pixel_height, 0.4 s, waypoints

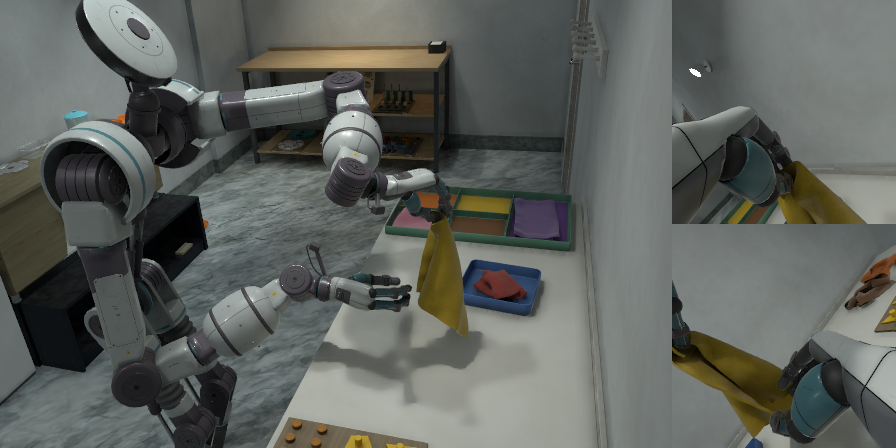R 94 832 1275, 90 17 39, 40 0 -92, 32, tips 21 32 153, 30 84 155, 6 84 155. L 192 646 1288, 48 85 22, -77 53 -35, 2, tips 21 -51 151, 32 -73 155, 6 -74 156. Base. Camera 1024, -3 45 89, 100 7 0

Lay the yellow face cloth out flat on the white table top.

R406284188500508500501t500501500i500499500m500499500 L437213378500500500498t504476490i497522491m500513494 B500500500
